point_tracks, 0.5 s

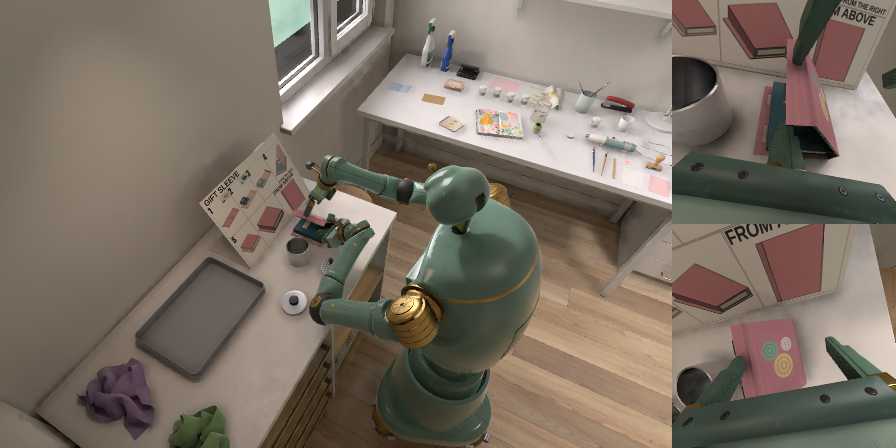R -77 -74 1494, -33 53 78, 47 -62 63, 110. L -57 34 1496, -67 2 74, 57 -63 53, 0. Base. Camera 1187, 0 -66 -76
0: (324.2, 183.1, 1.401)
1: (304.9, 213.6, 1.453)
2: (322.7, 192.9, 1.535)
10: (341.9, 232.1, 1.408)
11: (321.2, 230.5, 1.502)
12: (318.0, 233.9, 1.491)
base: (0.000, 0.000, 0.000)

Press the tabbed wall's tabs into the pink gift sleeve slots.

0: (322.1, 189.5, 1.411)
1: (303.0, 219.7, 1.462)
2: (320.7, 199.1, 1.545)
10: (346.0, 230.9, 1.389)
11: (325.4, 230.5, 1.485)
12: (322.2, 233.9, 1.474)
